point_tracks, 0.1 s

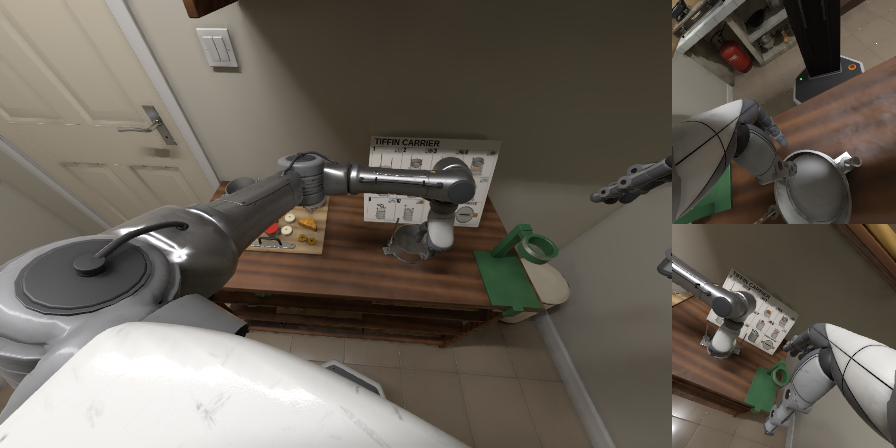R 400 4 301, 0 63 78, 18 -76 62, 104, tips 9 -10 133, 25 112 135, 7 113 135, -11 113 131. L 252 68 669, -5 39 92, -10 -92 38, 15, tips 15 -29 135, 16 -72 135, 7 -47 80, -11 -44 71. Base. Head 25 51. Camera 661, 0 -63 -78
0: (765.8, 145.7, 0.208)
1: (666.3, 266.4, 0.263)
2: (606.5, 194.3, 0.340)
3: (0.009, -0.010, 0.133)
4: (0.025, 0.112, 0.135)
5: (0.007, 0.113, 0.135)
6: (-0.011, 0.113, 0.131)
10: (438.4, 231.5, 0.559)
11: (418.0, 240.3, 0.676)
12: (420.8, 251.5, 0.662)
13: (0.015, -0.029, 0.135)
14: (0.016, -0.072, 0.135)
15: (0.007, -0.047, 0.080)
16: (-0.011, -0.044, 0.071)
base: (0.000, 0.000, 0.000)
head: (0.440, 0.890)

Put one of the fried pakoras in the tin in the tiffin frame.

0: (765.6, 145.5, 0.208)
1: (666.3, 266.3, 0.263)
2: (606.5, 194.2, 0.340)
10: (432.1, 213.0, 0.527)
11: (412.2, 226.2, 0.644)
12: (414.9, 237.6, 0.630)
13: (0.015, -0.028, 0.135)
14: (0.017, -0.073, 0.136)
16: (-0.011, -0.043, 0.071)
